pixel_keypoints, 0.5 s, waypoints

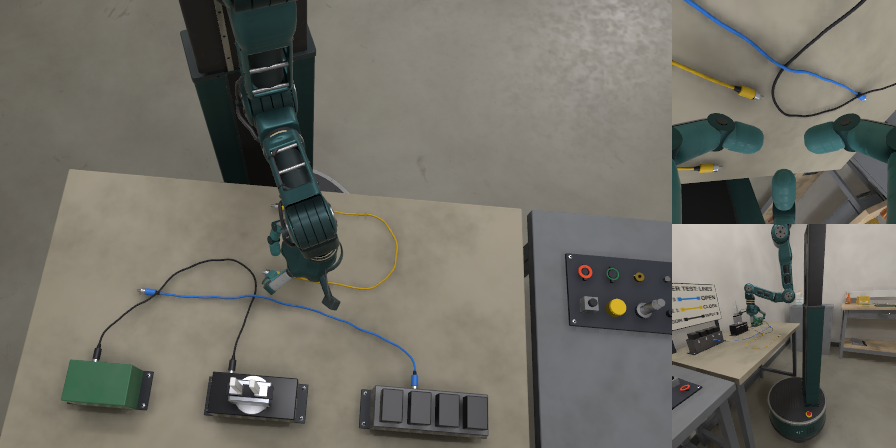R -105 76 1125, -55 26 79, -83 -26 -49, 34, tips 0 -25 137, 22 13 137, -22 13 137. Base. Camera 2020, 4 -36 -93

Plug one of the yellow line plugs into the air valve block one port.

R476560569456584564429574563t500500500i500500500m500500500 B500500500
